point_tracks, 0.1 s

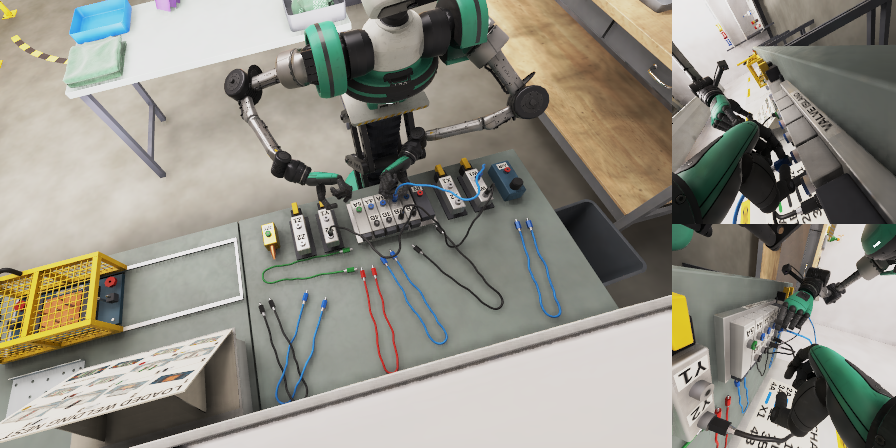R 20 -54 983, 48 88 2, 86 -48 15, 11, tips 18 29 106, 17 65 107, 7 43 74, -10 40 66, -21 39 59. L 193 -81 1048, 10 97 -24, 99 -12 -7, 2, tips 17 -34 106, 18 -57 108, 7 -45 62, -10 -43 56, -22 -42 51. Base. Camera 992, -9 -45 -89
0: (322.5, 170.8, 0.980)
1: (337.1, 207.6, 0.980)
2: (345.7, 202.9, 0.985)
3: (0.018, 0.029, 0.106)
4: (0.017, 0.065, 0.107)
5: (0.007, 0.043, 0.074)
6: (-0.010, 0.040, 0.066)
7: (-0.021, 0.039, 0.059)
10: (388.9, 164.4, 1.077)
11: (397.6, 197.9, 1.047)
12: (390.8, 198.7, 1.049)
13: (0.017, -0.034, 0.106)
14: (0.018, -0.057, 0.108)
15: (0.007, -0.045, 0.062)
16: (-0.010, -0.043, 0.056)
17: (-0.022, -0.042, 0.051)
base: (0.000, 0.000, 0.000)

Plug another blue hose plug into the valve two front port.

0: (322.6, 171.0, 0.980)
1: (337.1, 207.9, 0.980)
2: (345.8, 203.1, 0.985)
3: (0.018, 0.028, 0.106)
5: (0.006, 0.043, 0.074)
6: (-0.010, 0.040, 0.065)
7: (-0.020, 0.039, 0.059)
10: (389.2, 165.8, 1.084)
11: (397.6, 199.1, 1.055)
12: (391.3, 199.9, 1.056)
13: (0.018, -0.049, 0.098)
14: (0.022, -0.041, 0.096)
15: (0.007, -0.045, 0.063)
16: (-0.011, -0.042, 0.057)
17: (-0.021, -0.041, 0.052)
